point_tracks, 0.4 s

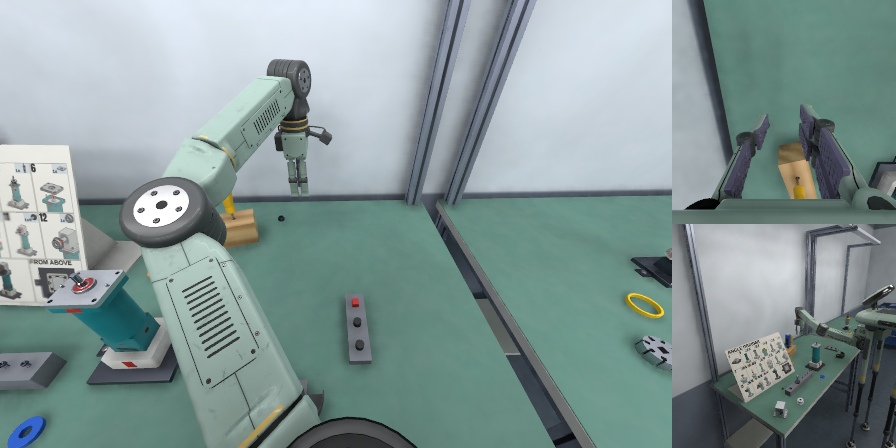R -95 -104 653, 0 78 63, 4 63 -78, 40. Base. Head 9 39. Camera 482, 0 -78 -63
0: (294.9, 139.5, 0.577)
1: (300.2, 178.7, 0.676)
2: (298.5, 190.0, 0.629)
base: (0.000, 0.000, 0.000)
head: (0.149, 0.679)

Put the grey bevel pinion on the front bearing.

0: (277.1, 159.0, 0.641)
1: (285.7, 192.4, 0.739)
2: (280.5, 203.4, 0.693)
